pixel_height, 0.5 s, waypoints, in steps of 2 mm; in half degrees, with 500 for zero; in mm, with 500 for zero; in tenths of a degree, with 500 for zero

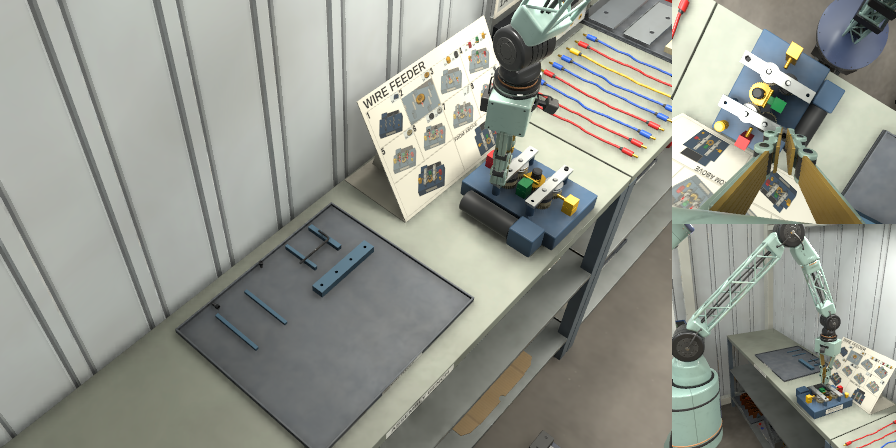R 324 1210 1181, 0 100 0, -37 0 -93, 8. Base. Camera 2099, -2 76 65, 100 3 0

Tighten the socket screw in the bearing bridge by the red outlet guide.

R499172444500500500515 B500500500
